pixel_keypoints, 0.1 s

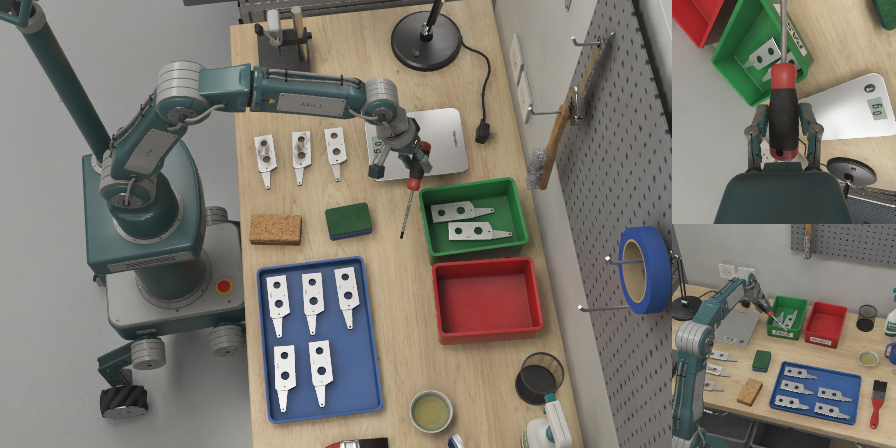R 166 -118 1838, 42 54 73, -77 -21 60, 33. Base. Camera 1814, -5 -42 -91

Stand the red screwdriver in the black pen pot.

R569352481601402487594397477 B500500500
